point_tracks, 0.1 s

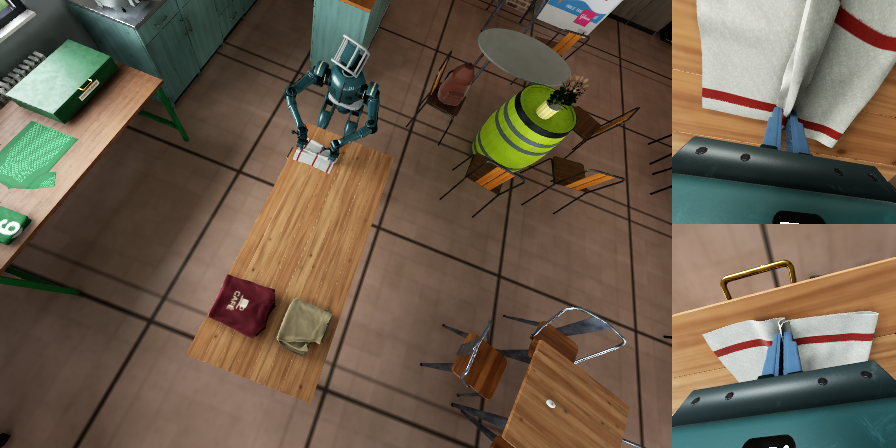R -277 -612 2251, -14 33 93, 35 -87 36, 2. L -32 -513 2253, -14 33 93, 34 -87 36, 8. Base. Camera 2724, 15 -34 -93
0: (301.0, 137.7, 2.139)
1: (300.0, 148.0, 2.247)
2: (301.1, 145.8, 2.255)
10: (332.9, 150.8, 2.141)
11: (331.6, 157.9, 2.258)
12: (330.4, 160.6, 2.248)
base: (0.000, 0.000, 0.000)

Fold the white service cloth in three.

0: (301.0, 138.1, 2.143)
1: (300.0, 148.2, 2.252)
2: (301.0, 146.3, 2.259)
10: (332.8, 151.2, 2.147)
11: (331.4, 158.4, 2.263)
12: (330.3, 160.9, 2.254)
